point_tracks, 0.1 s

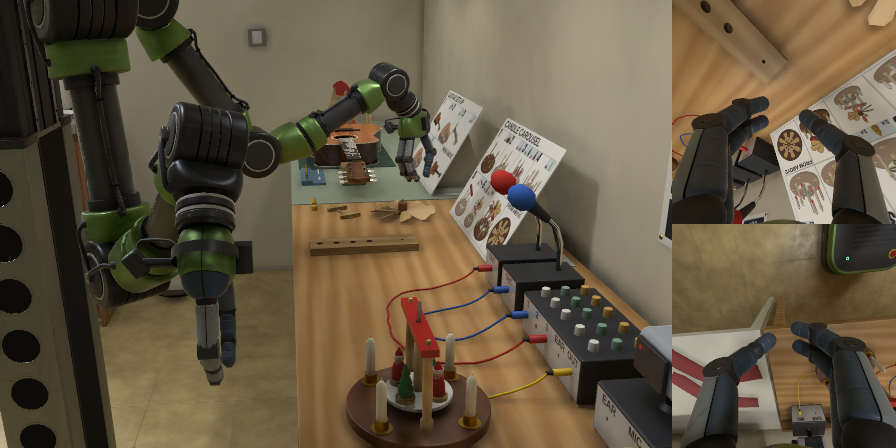R -128 146 725, 2 95 32, -7 -31 95, 16, tips 0 -17 146, 12 16 146, -12 16 147. L 199 -121 1626, 13 97 20, 71 -23 66, 33, tips 0 25 145, 12 -24 146, -12 -24 146. Base. Camera 576, -2 -95 -31
0: (205.9, 255.2, 0.687)
1: (213.3, 369.3, 0.708)
2: (216.5, 352.0, 0.742)
3: (0.000, -0.017, 0.146)
4: (0.012, 0.016, 0.146)
5: (-0.012, 0.016, 0.147)
10: (412.8, 121.9, 1.602)
11: (425.2, 170.2, 1.644)
12: (411.2, 174.3, 1.609)
13: (0.000, 0.025, 0.145)
14: (0.012, -0.024, 0.146)
15: (-0.012, -0.024, 0.146)
base: (0.000, 0.000, 0.000)

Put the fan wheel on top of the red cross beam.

0: (206.0, 255.1, 0.687)
1: (213.4, 369.2, 0.708)
2: (216.6, 352.1, 0.742)
3: (0.000, -0.018, 0.146)
4: (0.012, 0.017, 0.147)
5: (-0.012, 0.016, 0.146)
10: (406.8, 116.9, 1.671)
11: (419.3, 163.0, 1.714)
12: (406.9, 167.1, 1.677)
13: (0.000, 0.026, 0.145)
14: (0.012, -0.025, 0.146)
15: (-0.012, -0.025, 0.146)
